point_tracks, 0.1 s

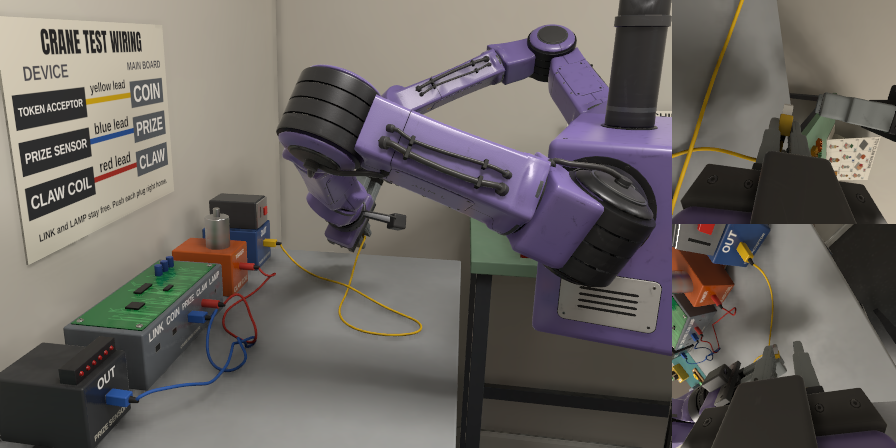R 41 -29 1214, -36 93 -5, 54 25 80, 26. L 45 23 1167, 21 32 92, 42 -88 21, 15. Base. Camera 433, 0 -96 -28
0: (378.2, 150.8, 1.220)
1: (349.8, 204.9, 1.196)
2: (362.0, 211.4, 1.233)
10: (346.8, 213.9, 1.056)
11: (363.3, 227.2, 1.170)
12: (355.5, 243.9, 1.163)
base: (0.000, 0.000, 0.000)

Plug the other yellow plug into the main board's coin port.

0: (365.4, 137.5, 1.182)
1: (346.2, 199.7, 1.185)
2: (354.7, 198.0, 1.227)
10: (337.5, 198.6, 1.008)
11: (345.6, 228.8, 1.117)
12: (340.8, 238.0, 1.109)
base: (0.000, 0.000, 0.001)
